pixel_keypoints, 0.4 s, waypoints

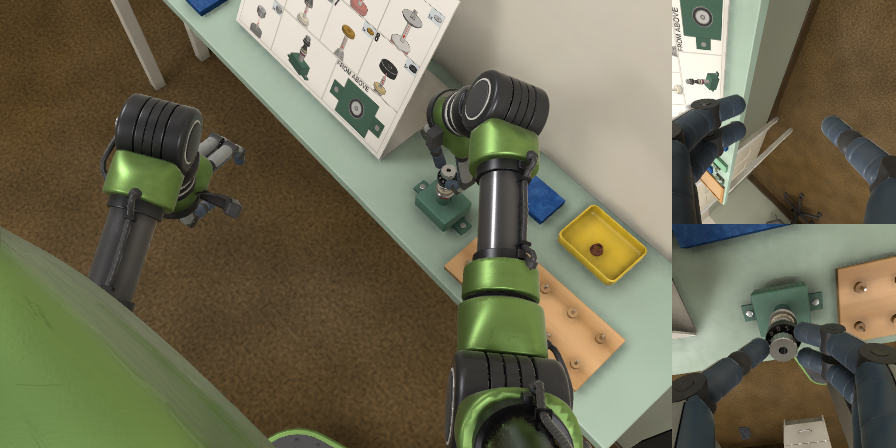R 167 -79 997, 7 45 89, 57 71 -41, 20, tips 0 -20 145, 12 16 145, -12 18 146. L -165 -63 959, 25 -12 96, -45 87 22, 60, tips 0 39 146, 12 -38 146, -12 -38 146. Base. Camera 1867, -6 -44 -89

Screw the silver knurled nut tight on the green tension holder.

R618348499595420493625416508t500498500i500503501m500502501 L344441500371471501395393500t500501500i500499500m500499500 B500500500
